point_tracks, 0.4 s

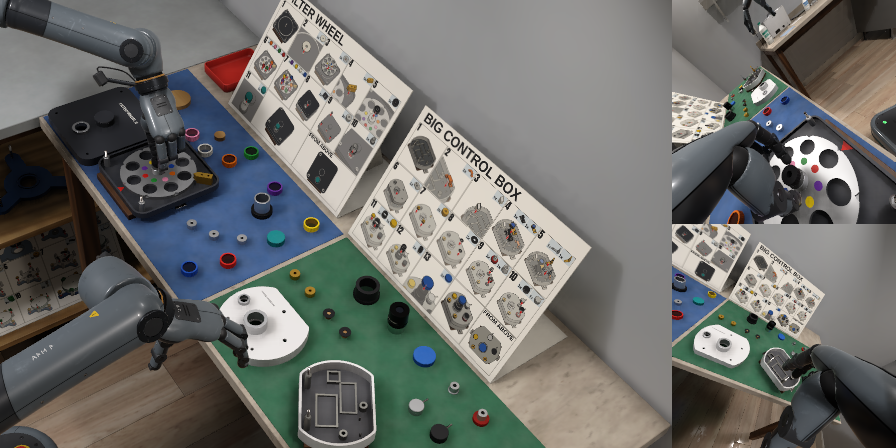R -203 187 1348, -8 70 71, 93 -20 30, 96, tips 17 -13 122, 29 106 123, 6 107 125, -18 107 121. L -350 -132 1856, -9 69 72, -54 -64 55, 21, tips 17 -20 124, 26 -72 125, 6 -44 74, -13 -40 66. Base. Camera 2180, 8 -70 -71
0: (192.7, 298.9, 1.263)
1: (155.4, 361.4, 1.331)
2: (233.7, 342.5, 1.366)
3: (0.017, -0.013, 0.122)
4: (0.029, 0.106, 0.123)
5: (0.006, 0.107, 0.125)
6: (-0.018, 0.107, 0.121)
10: (156.8, 110.1, 1.770)
11: (155.3, 150.8, 1.867)
12: (164.1, 163.1, 1.844)
13: (0.017, -0.020, 0.124)
14: (0.026, -0.072, 0.125)
15: (0.006, -0.044, 0.074)
16: (-0.013, -0.040, 0.066)
base: (0.000, 0.000, 0.000)

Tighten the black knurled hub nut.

0: (192.6, 299.3, 1.263)
1: (155.4, 361.8, 1.331)
2: (233.6, 342.8, 1.366)
10: (155.5, 109.2, 1.772)
11: (149.2, 153.2, 1.861)
12: (167.8, 159.1, 1.854)
13: (0.016, -0.020, 0.124)
